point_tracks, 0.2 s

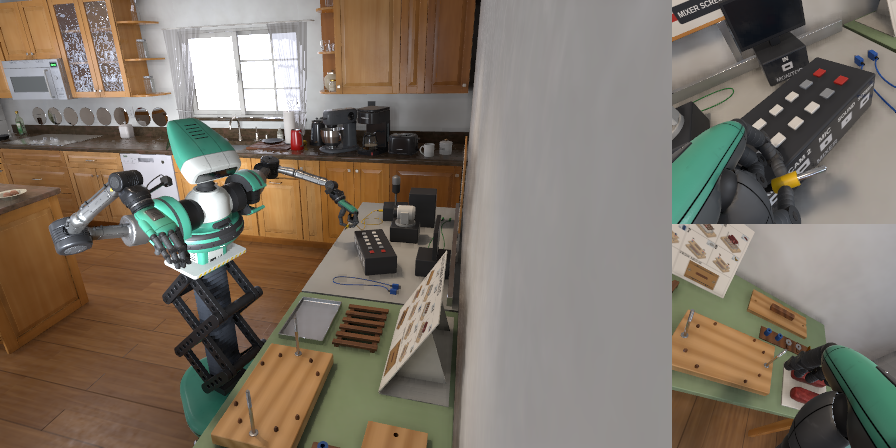R -430 83 1094, 4 92 38, 84 18 -51, 96, tips 15 -12 123, 21 106 124, 4 106 125, -13 107 122, -28 104 102. L 58 21 1974, -8 99 7, -95 -10 29, 2, tips 17 -34 106, 19 -57 108, 7 -45 63, -10 -43 56, -22 -42 51. Base. Camera 899, -3 -92 -38
0: (161.7, 212.1, 1.048)
1: (156.9, 250.1, 1.124)
2: (185.1, 259.9, 1.064)
3: (0.015, -0.012, 0.123)
4: (0.021, 0.106, 0.124)
5: (0.004, 0.106, 0.125)
6: (-0.013, 0.107, 0.122)
7: (-0.028, 0.104, 0.102)
10: (349.5, 202.1, 1.965)
11: (345.1, 227.2, 1.977)
12: (349.6, 227.6, 1.971)
13: (0.017, -0.034, 0.106)
14: (0.019, -0.057, 0.108)
15: (0.007, -0.045, 0.063)
16: (-0.010, -0.043, 0.056)
17: (-0.022, -0.042, 0.051)
base: (0.000, 0.000, 0.000)

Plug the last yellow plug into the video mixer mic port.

0: (161.8, 211.7, 1.049)
1: (157.0, 249.8, 1.125)
2: (185.2, 259.5, 1.065)
10: (349.5, 202.0, 1.967)
11: (345.3, 227.2, 1.978)
12: (349.4, 227.6, 1.972)
13: (0.018, -0.040, 0.103)
14: (0.020, -0.050, 0.104)
16: (-0.011, -0.042, 0.056)
17: (-0.021, -0.042, 0.051)
base: (0.003, -0.048, -0.027)
